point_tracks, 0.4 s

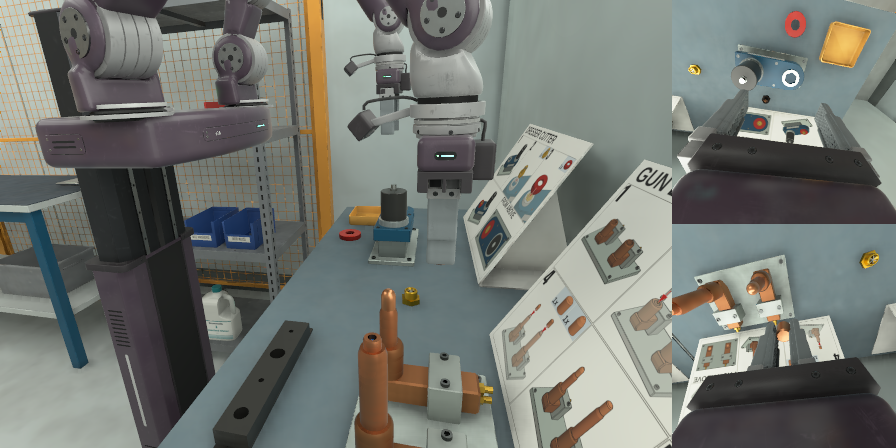R 115 26 408, 5 94 32, 26 -33 91, 19. L 126 -224 863, 6 95 31, 25 -32 91, 94. Base. Camera 350, -5 -95 -32
0: (444.6, 134.4, 0.369)
1: (439.7, 253.6, 0.390)
2: (439.8, 239.9, 0.425)
10: (388.9, 70.5, 0.825)
11: (392.1, 124.4, 0.915)
12: (386.3, 128.2, 0.811)
base: (0.000, 0.000, 0.000)

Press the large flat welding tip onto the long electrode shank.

0: (405.2, 123.9, 0.288)
1: (401.9, 270.1, 0.317)
2: (404.0, 260.4, 0.335)
10: (388.9, 70.5, 0.825)
11: (392.2, 124.4, 0.915)
12: (386.3, 128.3, 0.811)
